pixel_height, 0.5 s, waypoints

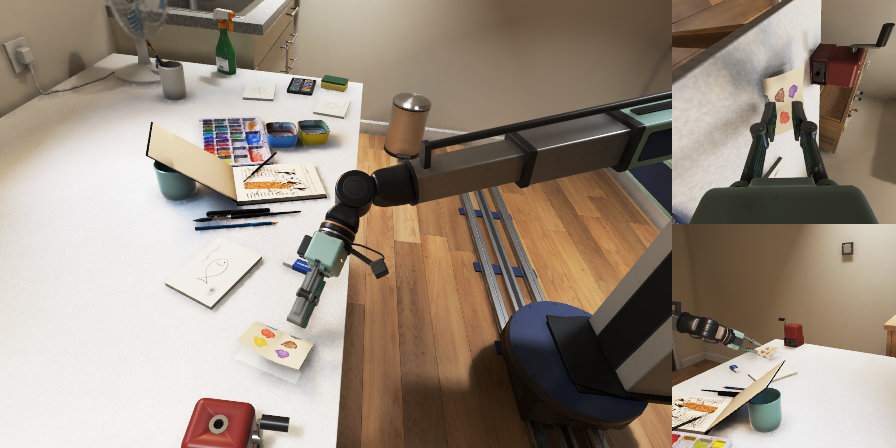R -10 523 395, -35 54 -76, -23 -84 -49, 20. Camera 564, 6 63 77, 100 -9 0

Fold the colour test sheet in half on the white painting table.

R303305056536500483494
